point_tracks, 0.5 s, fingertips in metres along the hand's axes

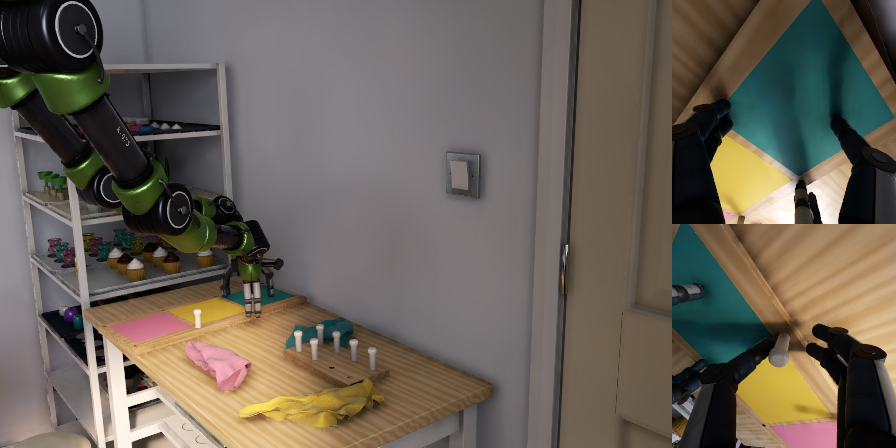R -219 205 1724, -2 89 46, 21 45 -87, 38, tips 0 -19 146, 12 39 149, -12 32 150. L -242 188 1851, 3 98 22, 99 0 -14, 110, tips 0 62 146, 12 -65 146, -12 -65 146. Base. Camera 1383, -3 -98 -21
0: (248.5, 262.1, 1.669)
1: (249.5, 295.9, 1.749)
2: (251.6, 308.2, 1.699)
3 thumb: (0.000, -0.019, 0.146)
4 index: (0.012, 0.039, 0.149)
5 middle: (-0.012, 0.032, 0.150)
10: (245.4, 248.8, 1.824)
11: (270.8, 290.8, 1.842)
12: (225.3, 290.1, 1.860)
13 thumb: (0.000, 0.062, 0.146)
14 index: (0.012, -0.065, 0.146)
15 middle: (-0.012, -0.065, 0.146)
base: (0.000, 0.000, 0.000)

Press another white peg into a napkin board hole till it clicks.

0: (248.9, 264.7, 1.669)
1: (250.3, 301.4, 1.736)
2: (251.4, 307.8, 1.710)
4 index: (0.012, 0.018, 0.146)
5 middle: (-0.012, 0.019, 0.147)
10: (244.4, 254.8, 1.826)
11: (269.4, 296.9, 1.843)
12: (224.5, 296.0, 1.861)
13 thumb: (0.000, 0.064, 0.146)
14 index: (0.012, -0.062, 0.147)
15 middle: (-0.012, -0.062, 0.147)
